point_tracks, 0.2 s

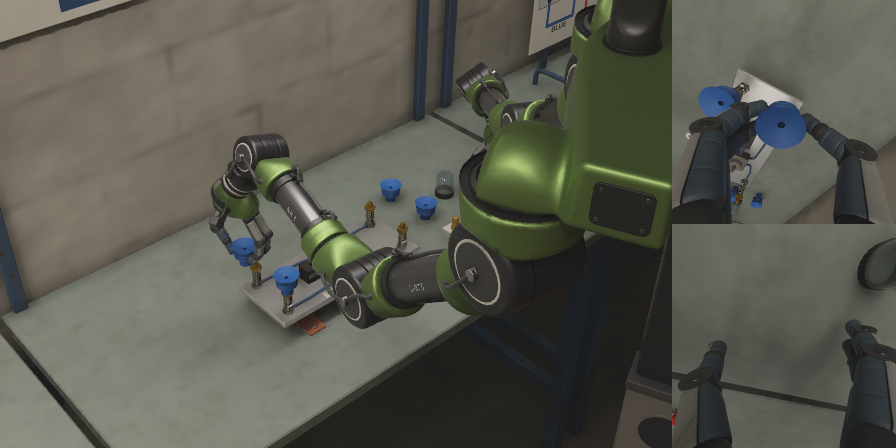R 378 -109 2206, 2 80 60, -89 -26 38, 126, tips 0 -75 146, 12 74 147, -12 74 147. L -174 50 1793, 8 82 57, -88 -21 42, 35, tips 0 25 144, 12 -26 146, -12 -27 146. Base. Camera 1284, -2 -80 -60
0: (503.1, 131.2, 2.134)
1: (529.1, 183.6, 2.178)
2: (468.9, 168.2, 2.233)
3: (0.000, -0.075, 0.146)
4: (0.012, 0.074, 0.147)
5: (-0.012, 0.074, 0.147)
10: (233.8, 196.4, 1.725)
11: (230.3, 246.3, 1.805)
12: (254.7, 252.9, 1.782)
13: (0.000, 0.025, 0.144)
14: (0.012, -0.026, 0.146)
15: (-0.012, -0.027, 0.146)
base: (0.000, 0.000, 0.000)

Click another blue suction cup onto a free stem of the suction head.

0: (503.1, 131.2, 2.134)
1: (529.1, 183.6, 2.178)
2: (468.9, 168.1, 2.233)
10: (241.3, 178.7, 1.742)
11: (241.1, 229.7, 1.819)
12: (257.8, 235.0, 1.801)
13: (0.000, 0.009, 0.139)
14: (0.012, -0.012, 0.143)
15: (-0.012, -0.011, 0.142)
